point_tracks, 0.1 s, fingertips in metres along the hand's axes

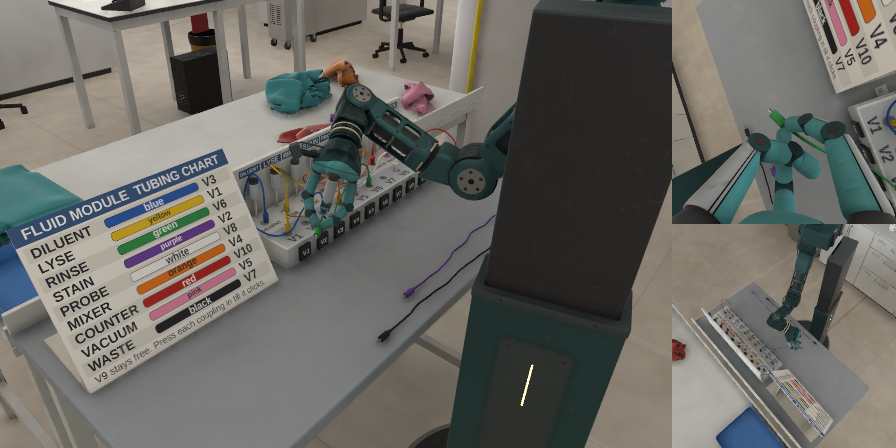R -28 -2 1045, -27 95 15, 4 -14 99, 15, tips 0 29 107, 9 5 150, -7 4 148. Base. Camera 1625, 0 -84 -54
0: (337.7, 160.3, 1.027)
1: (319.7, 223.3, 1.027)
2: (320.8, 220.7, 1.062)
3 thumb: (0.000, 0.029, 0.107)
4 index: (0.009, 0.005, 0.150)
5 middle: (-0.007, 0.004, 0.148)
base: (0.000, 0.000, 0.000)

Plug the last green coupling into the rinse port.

0: (333.8, 154.1, 1.019)
1: (311.6, 214.5, 1.041)
2: (312.0, 211.6, 1.061)
4 index: (-0.002, -0.002, 0.143)
5 middle: (0.006, -0.004, 0.139)
